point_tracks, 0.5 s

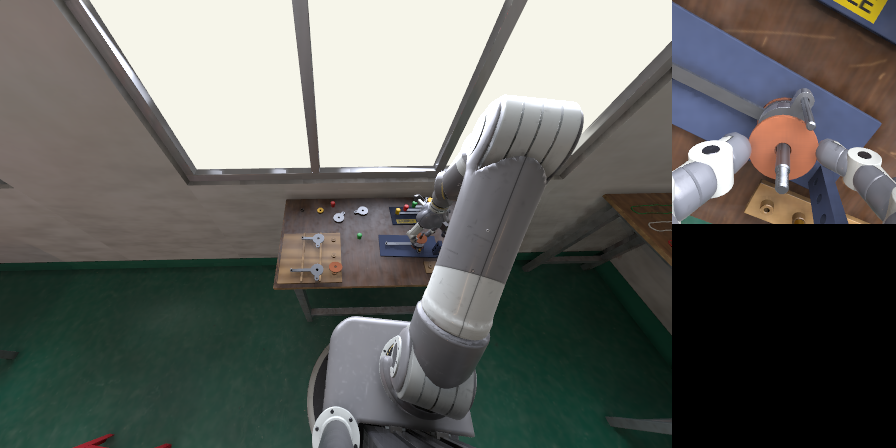R 346 50 908, -1 60 80, 91 -33 26, 47, tips 0 -37 175, 30 94 176, 0 34 178, -30 95 176. Base. Camera 1596, 0 -59 -81
0: (431.1, 216.8, 0.812)
1: (413.7, 238.1, 0.899)
2: (427.1, 232.4, 0.917)
3: (0.000, -0.037, 0.175)
4: (0.030, 0.094, 0.176)
5: (0.000, 0.034, 0.178)
6: (-0.030, 0.095, 0.176)
base: (0.000, 0.000, 0.000)

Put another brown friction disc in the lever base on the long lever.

0: (428.9, 220.8, 0.831)
1: (413.6, 240.6, 0.920)
2: (423.9, 236.2, 0.934)
3: (0.000, -0.028, 0.174)
4: (0.030, 0.095, 0.176)
5: (0.000, 0.024, 0.176)
